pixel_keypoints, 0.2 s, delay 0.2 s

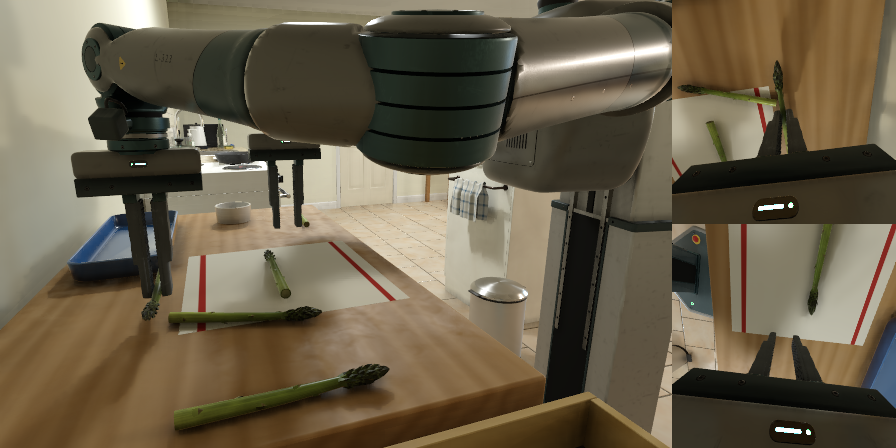R -94 -6 772, 1 97 24, -96 8 -27, 30. L -222 76 495, 1 97 24, -95 9 -30, 10. Base. Camera 235, -2 -97 -24

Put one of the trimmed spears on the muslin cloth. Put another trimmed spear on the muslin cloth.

R455396638468476632446478635 L353439595352571593371567589 B500500500
